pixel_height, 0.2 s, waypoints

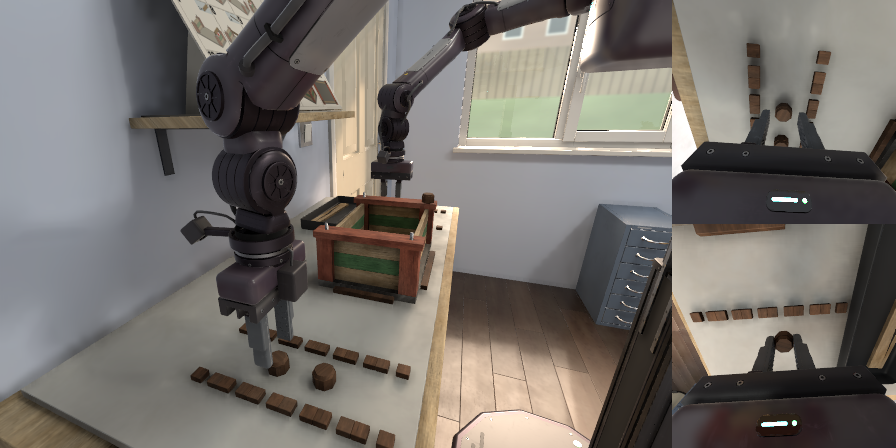R 153 258 877, 0 100 0, -94 0 35, 26. L -84 271 316, 0 100 -1, 37 0 93, 40. Camera 323, -1 34 94, 100 3 0

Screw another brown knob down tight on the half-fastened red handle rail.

R387193097500494500474 L273342051500500500500
